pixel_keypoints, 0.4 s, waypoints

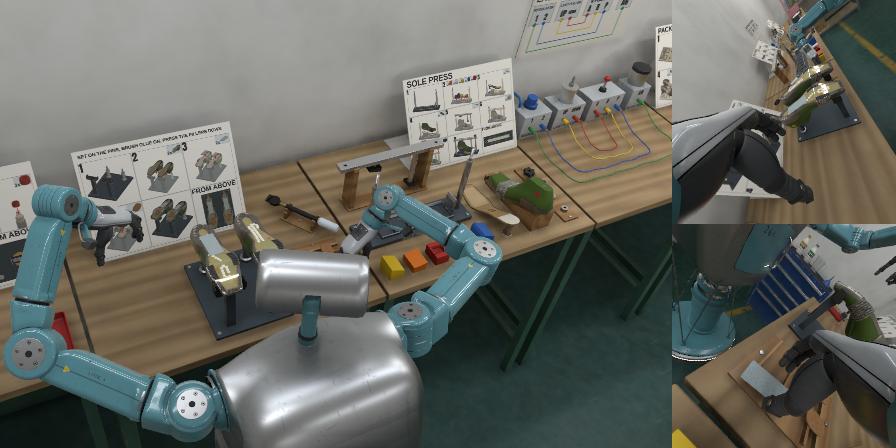R 43 116 1860, -9 71 70, -82 35 -46, 52, tips 15 14 125, 21 80 125, 4 81 125. L -470 52 1509, -9 71 70, -62 51 -60, 85, tips 15 3 125, 21 -97 125, 4 -97 125. Base. Camera 1433, 9 -71 -70

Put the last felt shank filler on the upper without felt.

R519526510526563510502579509t500500500i500500500m500500500 L277475500t500500500i500500500m500500500 B500500500
